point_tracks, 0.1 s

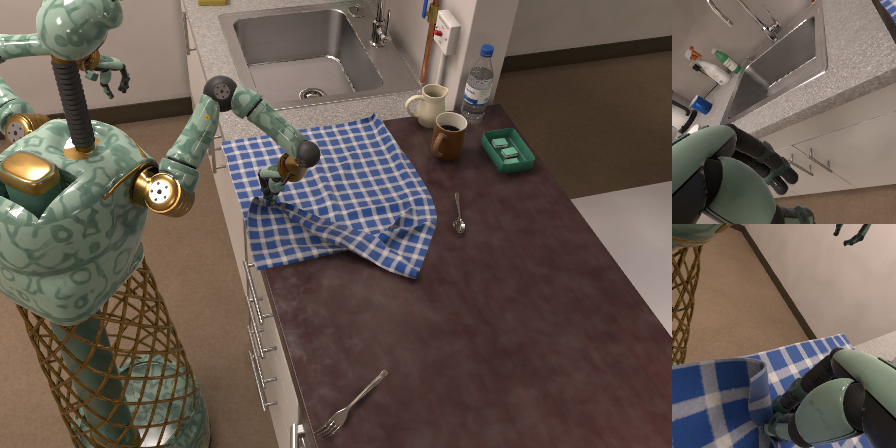R -151 -54 1646, -8 76 64, -69 -51 51, 0, tips 12 35 105, 17 43 106, 4 35 104. L -539 -326 1763, -6 69 72, -62 54 -57, 22, tips 13 -22 105, 18 -57 106, 4 -57 106. Camera 1173, 5 -69 -72
0: (270.4, 156.2, 1.569)
1: (271.9, 201.4, 1.640)
2: (266.3, 197.1, 1.651)
3: (0.012, 0.035, 0.105)
4: (0.017, 0.043, 0.106)
5: (0.004, 0.035, 0.104)
10: (107.2, 48.1, 1.677)
11: (108.8, 94.2, 1.751)
12: (122.4, 86.6, 1.775)
13: (0.013, -0.022, 0.105)
14: (0.018, -0.057, 0.106)
15: (0.004, -0.057, 0.106)

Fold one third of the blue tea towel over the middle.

0: (270.4, 156.2, 1.569)
1: (271.9, 201.4, 1.641)
2: (266.3, 197.2, 1.651)
3: (0.014, 0.047, 0.100)
4: (0.017, 0.034, 0.102)
5: (0.003, 0.037, 0.104)
10: (107.3, 48.1, 1.677)
11: (108.8, 94.2, 1.751)
12: (122.5, 86.6, 1.775)
13: (0.012, -0.022, 0.105)
15: (0.004, -0.057, 0.105)
